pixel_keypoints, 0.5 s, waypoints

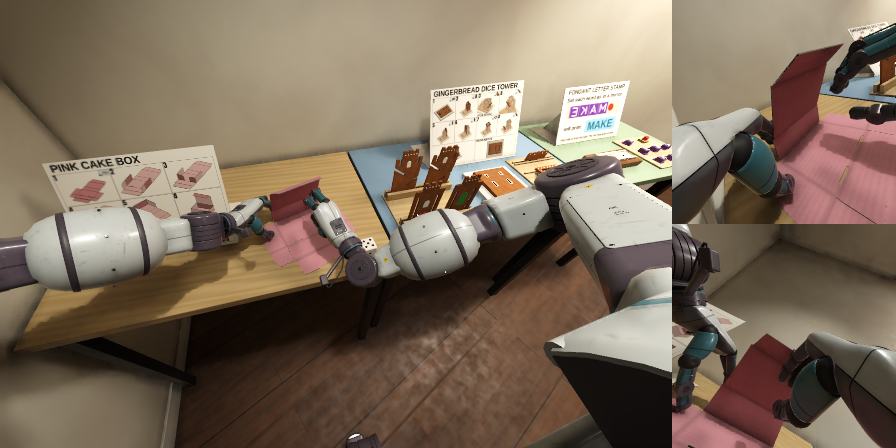R -71 -43 740, -44 -29 85, -23 -88 -42, 32, tips 21 32 153, 30 84 155, 6 85 154. L -212 8 803, 34 44 83, -5 89 -45, 75, tips 21 -36 154, 30 -128 154, 6 -134 154. Base. Camera 643, 0 -65 -76

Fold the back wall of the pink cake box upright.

R492493504477486501473467506t500500500i499500499m499499500 L411475503432524500438481505t496508501i500503500m500500500 B500500500
